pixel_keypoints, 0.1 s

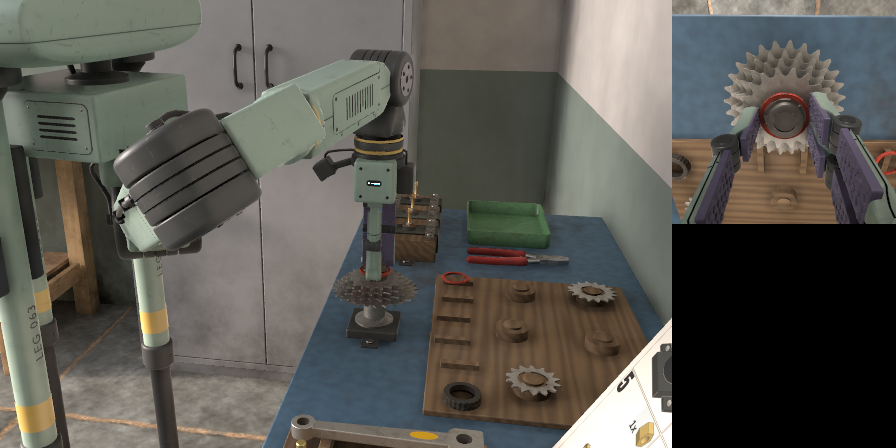R 55 48 933, 0 94 34, 18 -33 93, 40. Base. Camera 459, 0 -94 -34

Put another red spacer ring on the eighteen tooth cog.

R541429502536567504541544499 B500500500
